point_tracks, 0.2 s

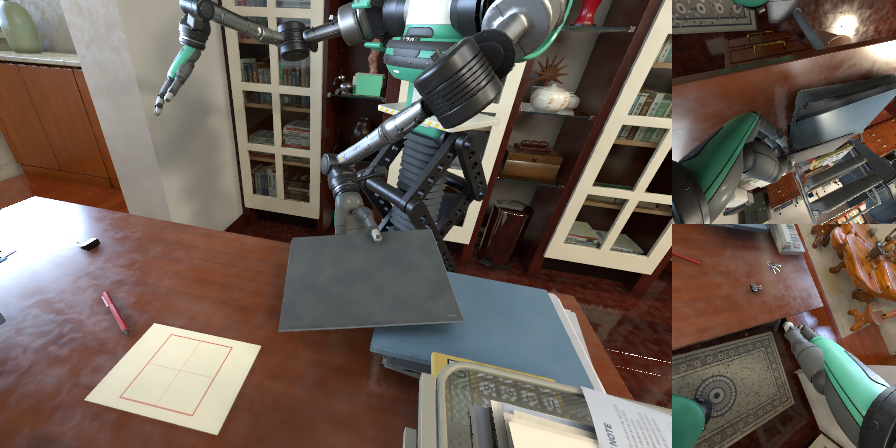R -365 -317 834, 27 76 59, -90 42 -13, 30, tips 55 104 75, 27 144 96, 5 153 102, -18 145 97, -39 121 88. L 79 36 613, 31 41 -85, 1 -90 -43, 0, tips 15 -35 124, 25 -48 124, 5 -52 124, -12 -54 122, -27 -58 109. Camera 446, 5 -86 -51
0: (171.8, 55.6, 0.763)
1: (206.9, 100.5, 0.837)
2: (189.1, 107.5, 0.831)
3: (0.055, 0.104, 0.075)
4: (0.027, 0.144, 0.096)
5: (0.005, 0.153, 0.102)
6: (-0.018, 0.145, 0.097)
7: (-0.039, 0.121, 0.088)
10: (352.9, 216.8, 0.715)
11: (375.5, 236.6, 0.609)
12: (374.8, 245.6, 0.617)
13: (0.015, -0.035, 0.124)
14: (0.025, -0.048, 0.124)
15: (0.005, -0.052, 0.124)
16: (-0.012, -0.054, 0.122)
17: (-0.027, -0.058, 0.109)

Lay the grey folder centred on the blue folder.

0: (172.1, 55.4, 0.763)
1: (207.2, 100.4, 0.837)
2: (189.4, 107.4, 0.831)
4: (0.027, 0.143, 0.097)
5: (0.005, 0.153, 0.103)
7: (-0.040, 0.123, 0.085)
10: (369.2, 217.9, 0.709)
11: (391.6, 238.0, 0.600)
12: (390.3, 247.3, 0.609)
13: (0.019, -0.064, 0.112)
14: (0.020, -0.037, 0.119)
15: (0.005, -0.047, 0.121)
16: (-0.012, -0.050, 0.120)
17: (-0.027, -0.059, 0.109)
